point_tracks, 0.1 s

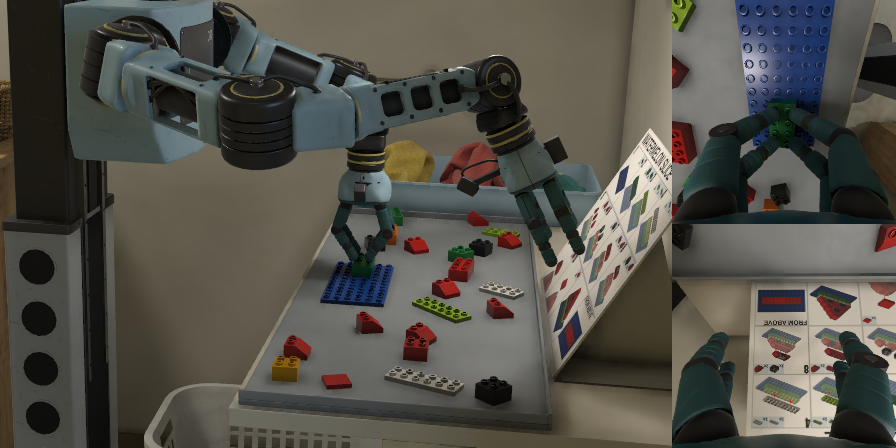R 291 17 1453, 45 88 16, 13 -25 96, 112, tips 19 -66 131, 19 66 131, -19 66 131, -19 -66 131. L 43 41 1800, -3 97 26, -99 -6 12, 10, tips 19 13 131, 19 -13 131, -19 -13 131, -19 13 131. Base. Camera 559, 3 -97 -26
0: (519.6, 154.0, 1.433)
1: (562.1, 249.8, 1.389)
2: (556.2, 223.3, 1.516)
3: (0.019, -0.066, 0.131)
4: (0.019, 0.066, 0.131)
5: (-0.019, 0.066, 0.131)
6: (-0.019, -0.066, 0.131)
10: (364.4, 175.9, 1.768)
11: (352.5, 248.2, 1.801)
12: (370.9, 249.4, 1.798)
13: (0.019, 0.013, 0.131)
14: (0.019, -0.013, 0.131)
15: (-0.019, -0.013, 0.131)
16: (-0.019, 0.013, 0.131)
base: (0.000, 0.000, 0.000)

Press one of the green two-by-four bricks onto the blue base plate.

0: (519.5, 153.9, 1.433)
1: (562.0, 249.7, 1.389)
2: (556.1, 223.4, 1.516)
10: (364.2, 178.1, 1.769)
11: (352.1, 250.3, 1.802)
12: (371.0, 251.6, 1.798)
